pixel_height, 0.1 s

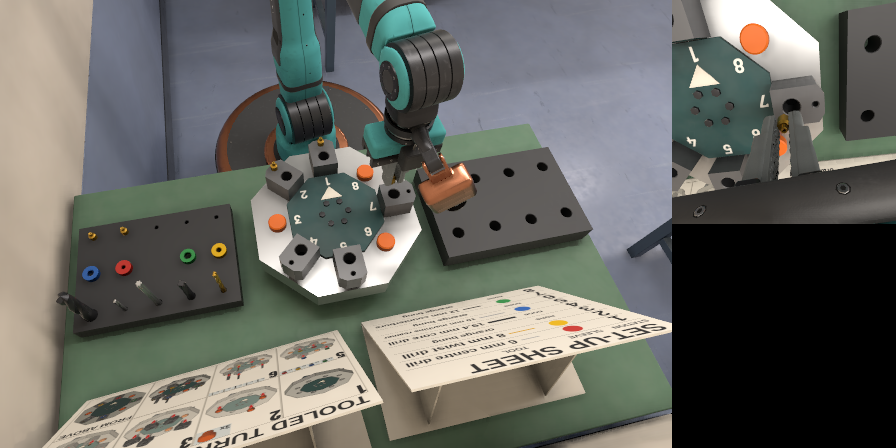R 111 610 417, -1 100 0, 96 1 29, 11. Camera 777, 2 88 47, 100 -3 0

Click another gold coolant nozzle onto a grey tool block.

R410179152500500499489
